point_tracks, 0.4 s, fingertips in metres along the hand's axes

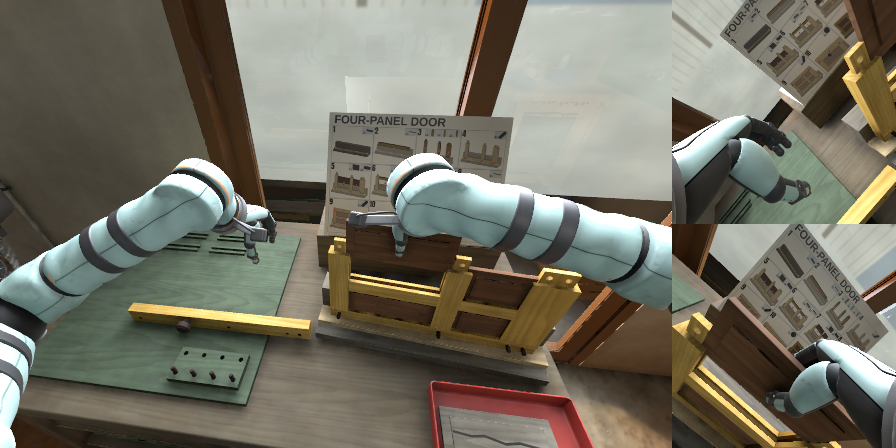R 113 40 517, 0 76 64, 25 -62 74, 9, tips 14 27 104, 21 48 106, 6 49 105. L -139 44 552, 2 78 62, -23 61 -76, 44, tips 13 -11 105, 20 -68 105, 5 -68 106. Base. Head 14 36. Camera 1459, -1 -78 -63
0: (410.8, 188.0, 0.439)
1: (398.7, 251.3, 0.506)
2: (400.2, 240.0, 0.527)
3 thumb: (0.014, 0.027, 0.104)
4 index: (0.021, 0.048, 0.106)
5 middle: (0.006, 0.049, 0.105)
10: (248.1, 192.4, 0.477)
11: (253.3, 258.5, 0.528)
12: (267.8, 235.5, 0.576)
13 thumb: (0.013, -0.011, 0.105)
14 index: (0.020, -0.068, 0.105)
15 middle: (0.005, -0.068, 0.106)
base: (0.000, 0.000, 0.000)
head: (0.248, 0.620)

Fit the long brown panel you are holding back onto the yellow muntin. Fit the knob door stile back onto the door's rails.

0: (407.3, 210.6, 0.465)
1: (396.5, 266.2, 0.535)
2: (397.5, 258.4, 0.550)
3 thumb: (0.015, 0.041, 0.100)
4 index: (0.019, 0.040, 0.103)
5 middle: (0.005, 0.043, 0.103)
10: (248.0, 192.4, 0.477)
11: (253.3, 258.6, 0.528)
12: (267.8, 235.4, 0.576)
